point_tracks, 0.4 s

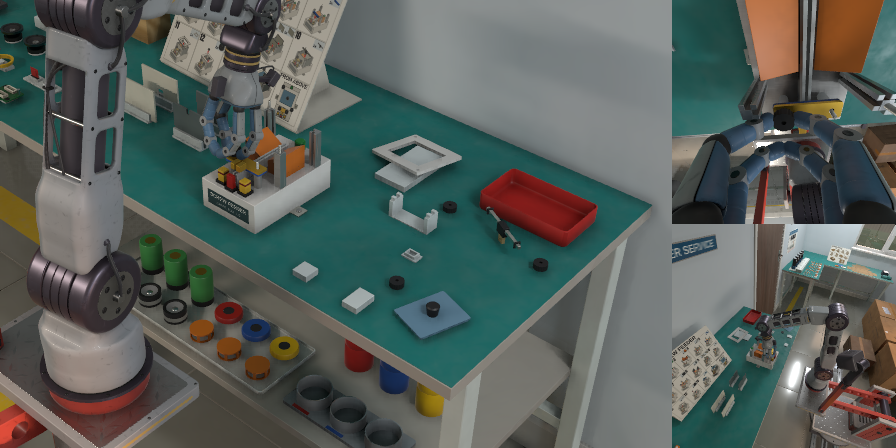R -186 -128 1815, -19 89 42, 72 42 -55, 18, tips 18 -17 146, 18 17 146, -18 5 142, -18 -5 142. Base. Camera 1100, 2 -80 -59
0: (236.9, 82.3, 1.765)
1: (218.6, 144.2, 1.826)
2: (233.3, 152.6, 1.805)
3: (0.018, -0.017, 0.146)
4: (0.018, 0.017, 0.146)
5: (-0.018, 0.005, 0.142)
6: (-0.018, -0.005, 0.142)
base: (0.000, 0.000, 0.000)

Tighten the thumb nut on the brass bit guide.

0: (237.1, 82.5, 1.764)
1: (218.0, 143.8, 1.827)
2: (234.0, 153.2, 1.804)
3: (0.018, -0.019, 0.145)
4: (0.018, 0.019, 0.147)
5: (-0.018, 0.006, 0.142)
6: (-0.018, -0.006, 0.142)
